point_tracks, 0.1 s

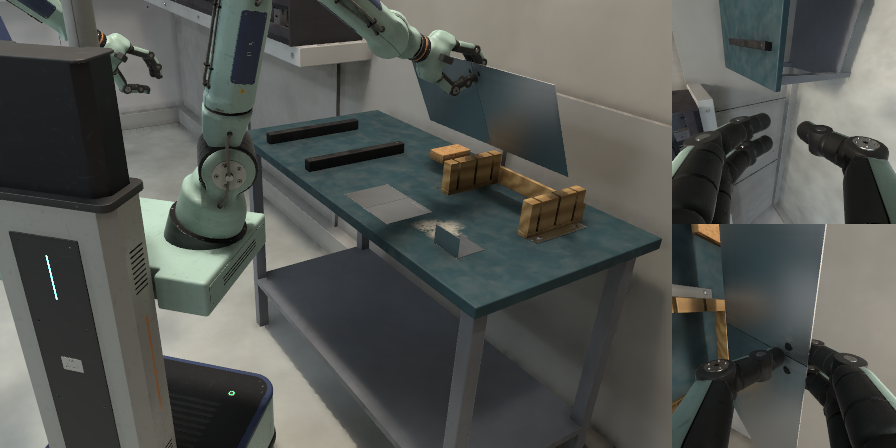R 328 -359 1424, 78 15 61, 35 -91 -23, 0, tips 0 -10 174, 15 10 178, -15 10 178. L -552 -425 1756, 51 36 78, -48 87 -9, 30, tips 0 27 177, 15 -25 178, -15 -25 178. Camera 1451, 1 -89 -45
0: (438.1, 57.1, 1.351)
1: (470.4, 77.1, 1.426)
2: (473.8, 69.0, 1.421)
3: (0.000, -0.010, 0.174)
4: (0.015, 0.010, 0.178)
5: (-0.015, 0.010, 0.178)
10: (115.3, 55.5, 1.662)
11: (143.6, 86.3, 1.753)
12: (152.1, 71.9, 1.758)
13: (0.000, 0.027, 0.177)
14: (0.015, -0.025, 0.178)
15: (-0.015, -0.025, 0.178)

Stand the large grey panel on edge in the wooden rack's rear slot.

0: (448.8, 61.2, 1.325)
1: (482.0, 79.8, 1.398)
2: (485.4, 71.5, 1.393)
3: (0.000, 0.009, 0.165)
4: (0.015, -0.007, 0.169)
5: (-0.015, -0.009, 0.168)
10: (114.8, 55.5, 1.662)
11: (143.2, 86.3, 1.753)
12: (151.7, 71.9, 1.758)
